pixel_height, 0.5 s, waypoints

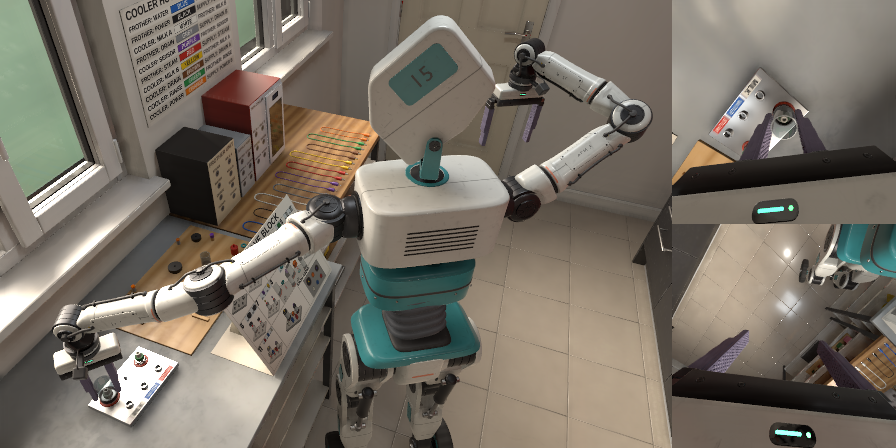R 518 739 1267, 0 100 0, -98 0 -19, 128. L -529 1101 649, 0 100 0, -88 0 -47, 41. Base. Camera 1156, 2 65 76, 100 -3 0

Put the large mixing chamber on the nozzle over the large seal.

R504138418 L105389054500617500490 B500500500
